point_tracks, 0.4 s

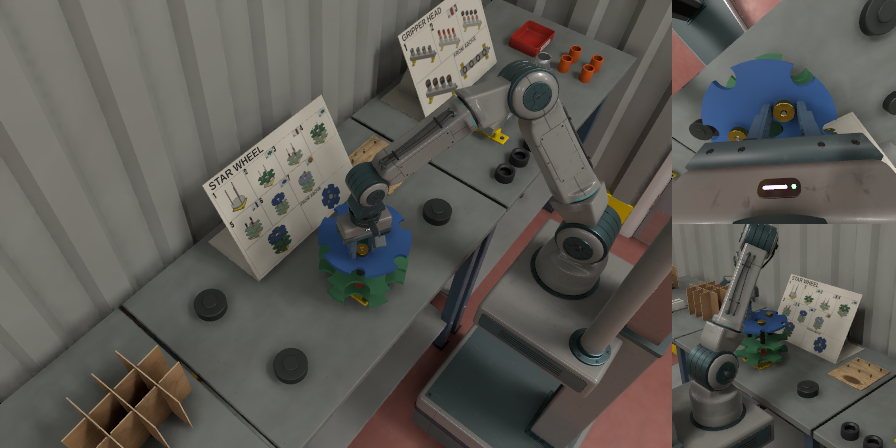R 59 58 1349, -1 61 79, -92 30 -24, 36. Base. Camera 1308, 1 -61 -80
0: (363.6, 215.7, 1.254)
1: (372.4, 244.6, 1.356)
2: (349.6, 252.2, 1.342)
base: (0.000, 0.000, 0.000)

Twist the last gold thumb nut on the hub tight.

0: (363.9, 215.7, 1.254)
1: (366.3, 248.9, 1.349)
2: (356.2, 247.9, 1.350)
